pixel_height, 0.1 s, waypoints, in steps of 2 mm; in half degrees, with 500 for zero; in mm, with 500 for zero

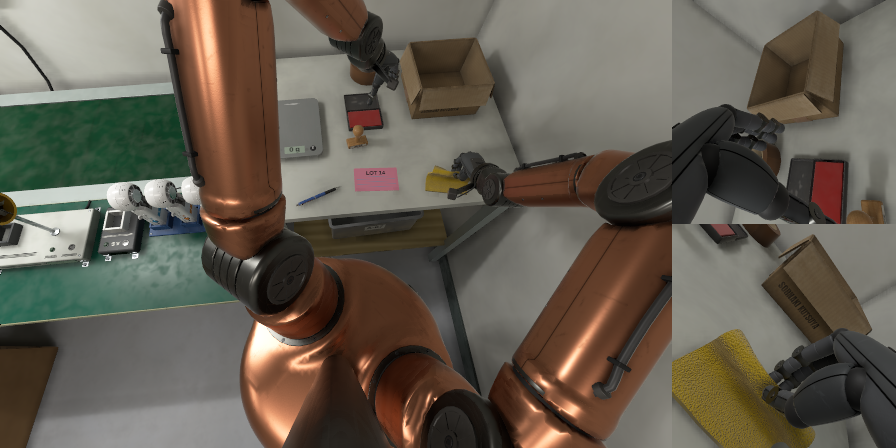R 329 676 410, -1 98 18, -1 -18 98, 0, tips 14 36 102, 18 50 105, 4 49 105, -11 43 103. L 109 514 542, 0 100 0, -63 0 -77, 81, tips 13 10 103, 18 -89 104, 3 -89 105, -11 -90 102. Camera 1528, 0 93 36, 100 0 0

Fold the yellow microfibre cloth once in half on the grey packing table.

R455173426499500500499t501517492i499485494m500493497r500500500 L381088507
